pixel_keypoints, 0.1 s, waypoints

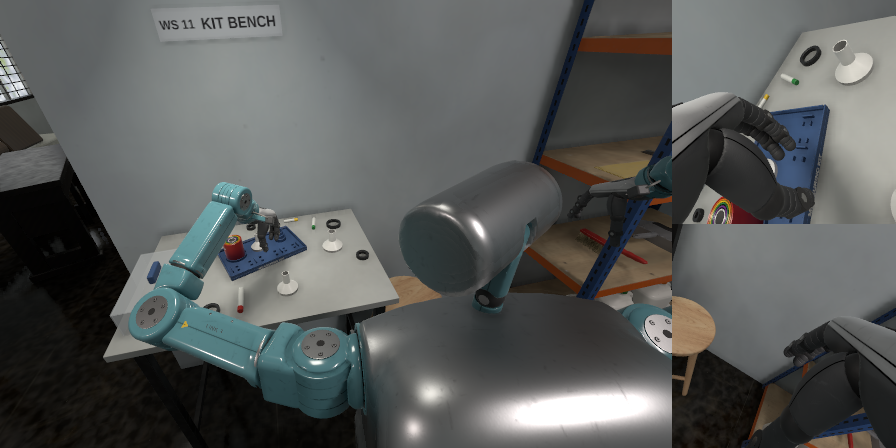R 586 5 682, 4 84 53, -7 -53 85, 96, tips 15 -12 123, 21 106 124, 4 106 125. L -194 52 872, 3 84 54, -21 53 -82, 41, tips 15 -19 124, 24 -75 126, 7 -75 125. Base. Camera 616, -4 -84 -53

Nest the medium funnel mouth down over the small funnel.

R778429500 L430478469432543471443524470t500500500i500500500m500500500 B500500500
